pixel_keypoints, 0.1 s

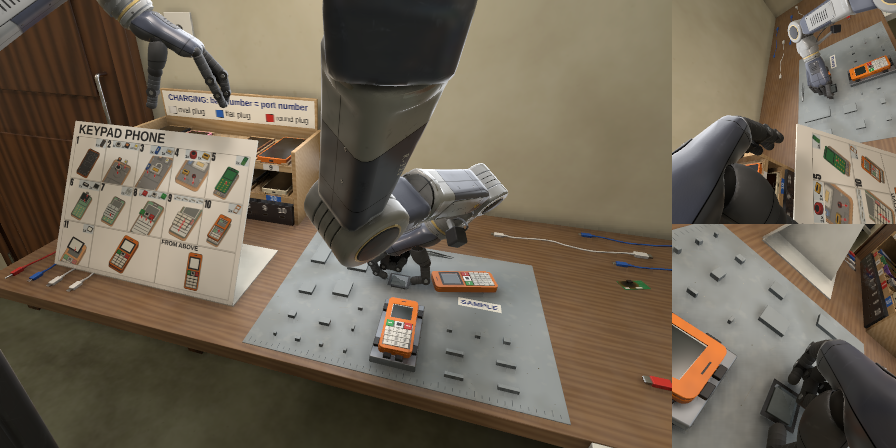R 123 114 751, -1 87 49, -96 -15 25, 27, tips 16 18 106, 16 76 108, 6 44 74, -10 40 66, -22 39 60. L -254 -211 656, 0 87 49, -99 7 -12, 96, tips 15 12 123, 21 -106 124, 4 -106 125, -13 -107 122, -28 -104 102. Base. Camera 1294, 1 -87 -49

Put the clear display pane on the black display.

R567506500571588501551582499t500505500i500495500m500500500r500500500l500500500 L338197500317317500386314500 B500500500
